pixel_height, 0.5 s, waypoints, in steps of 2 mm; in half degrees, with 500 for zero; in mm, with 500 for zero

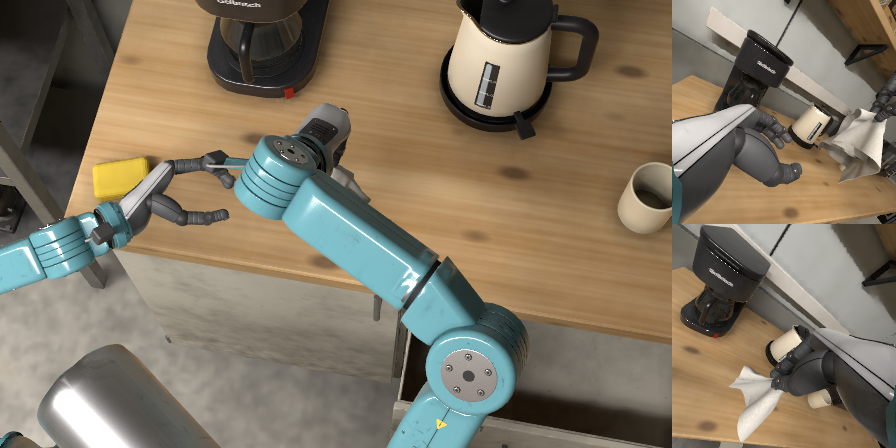R -41 1135 563, 4 100 8, 49 -9 87, 0, tips 14 40 125, 23 49 125, 6 49 126. L -187 1262 566, 96 25 -10, -11 1 -99, 34, tips 15 -24 124, 24 -72 125, 6 -74 125. Camera 2344, -2 92 38, 100 2 0

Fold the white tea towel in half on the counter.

R309128618500541500500t503523490i497490496m499489494 L243203538497490456506t500505500i501498500m500500500
